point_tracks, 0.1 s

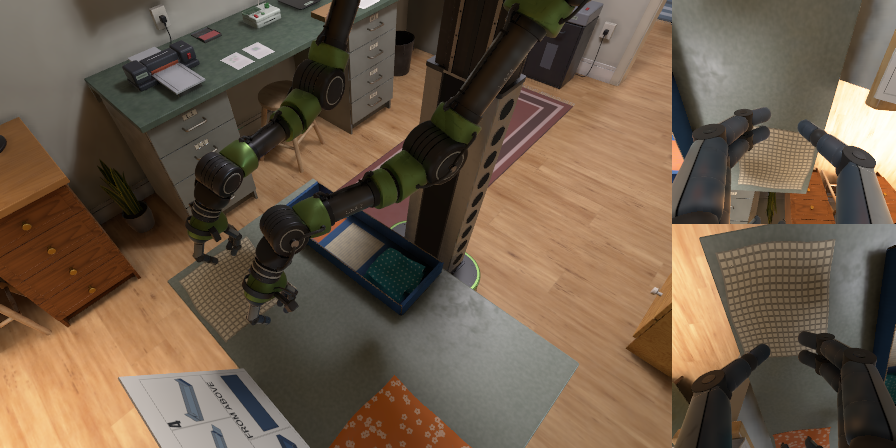R -278 73 988, 8 61 79, 75 -55 36, 30, tips 0 -24 145, 12 23 146, -12 23 146. L -134 192 883, 5 63 77, -71 56 -41, 29, tips 0 24 146, 12 -22 146, -12 -23 146. Base. Camera 950, -7 -64 -77
0: (205.4, 222.9, 0.894)
1: (212.7, 258.9, 0.979)
2: (230.1, 247.1, 0.997)
3: (0.000, -0.024, 0.145)
4: (0.012, 0.023, 0.146)
5: (-0.012, 0.023, 0.146)
10: (263.6, 282.4, 0.790)
11: (265.0, 318.2, 0.872)
12: (282.5, 303.5, 0.893)
13: (0.000, 0.024, 0.146)
14: (0.012, -0.022, 0.146)
15: (-0.012, -0.023, 0.146)
base: (0.000, 0.000, 0.000)

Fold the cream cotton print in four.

0: (201.4, 221.3, 0.904)
1: (209.3, 257.4, 0.989)
2: (226.8, 245.6, 1.007)
10: (258.0, 278.8, 0.797)
11: (260.4, 315.0, 0.879)
12: (277.8, 300.5, 0.899)
13: (0.000, 0.024, 0.145)
14: (0.012, -0.023, 0.146)
base: (0.001, -0.047, -0.010)
